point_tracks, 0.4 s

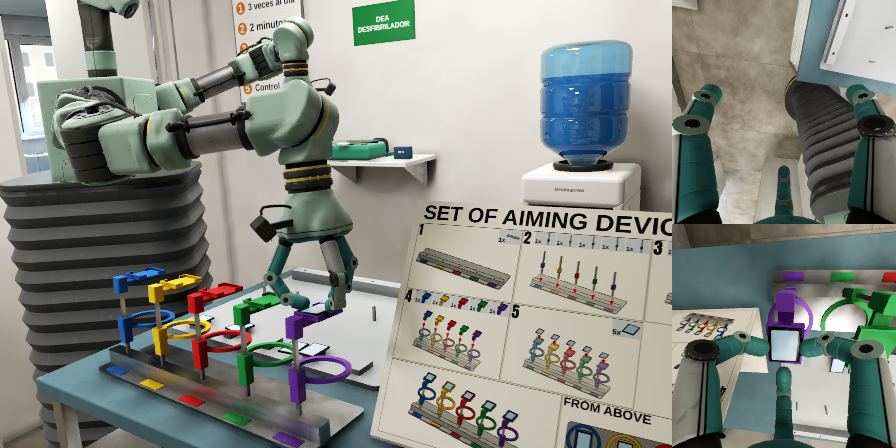R -14 105 747, 12 99 9, -38 -4 92, 34, tips 0 -26 133, 22 14 133, -19 11 131. L -85 -202 1425, 6 98 21, 6 21 -98, 142, tips 0 82 147, 71 -41 147, -71 -41 147. Base. Camera 407, -6 -98 -21
0: (311.6, 212.3, 0.736)
1: (331.7, 310.2, 0.723)
2: (316.3, 302.9, 0.772)
3: (0.000, -0.026, 0.133)
4: (0.022, 0.014, 0.133)
5: (-0.019, 0.011, 0.131)
10: (296.0, 87.9, 1.400)
11: (299.7, 141.5, 1.346)
12: (299.6, 136.7, 1.504)
13: (0.000, 0.082, 0.147)
14: (0.071, -0.041, 0.147)
15: (-0.071, -0.041, 0.147)
base: (0.000, 0.000, 0.000)

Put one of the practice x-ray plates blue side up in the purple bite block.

0: (311.5, 209.0, 0.735)
1: (329.5, 306.0, 0.728)
2: (318.3, 300.8, 0.764)
3: (0.000, -0.022, 0.132)
4: (0.018, 0.010, 0.131)
10: (296.0, 87.9, 1.399)
11: (299.7, 141.5, 1.346)
12: (299.6, 136.6, 1.504)
